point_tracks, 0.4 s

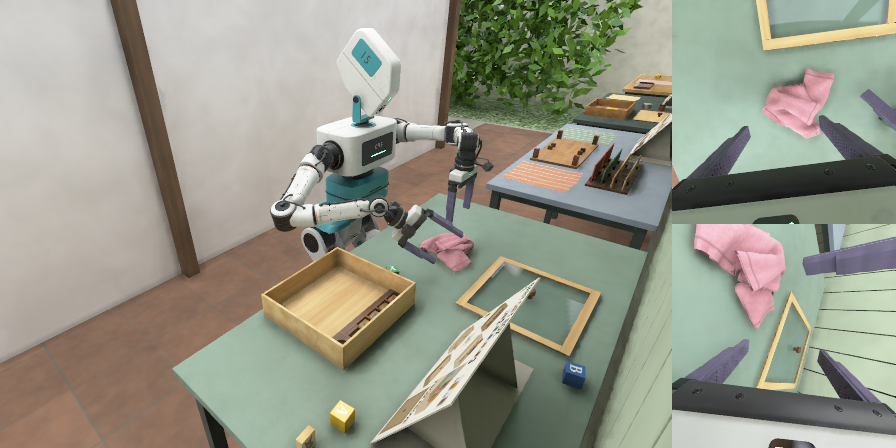R 354 75 1267, 85 51 12, 47 -65 -59, 128. L 442 -44 1412, 2 88 48, -65 38 -66, 128. Base. Camera 801, -3 -88 -48
0: (413.5, 227.2, 1.252)
1: (430.0, 259.5, 1.311)
2: (459.2, 231.5, 1.223)
10: (461.6, 179.9, 1.354)
11: (447.7, 218.3, 1.363)
12: (466.1, 203.7, 1.460)
base: (0.000, 0.000, 0.000)

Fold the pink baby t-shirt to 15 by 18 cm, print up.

0: (417.7, 227.0, 1.257)
1: (419.7, 253.9, 1.358)
2: (457.2, 247.5, 1.250)
10: (461.7, 179.9, 1.354)
11: (447.7, 218.2, 1.363)
12: (466.1, 203.7, 1.460)
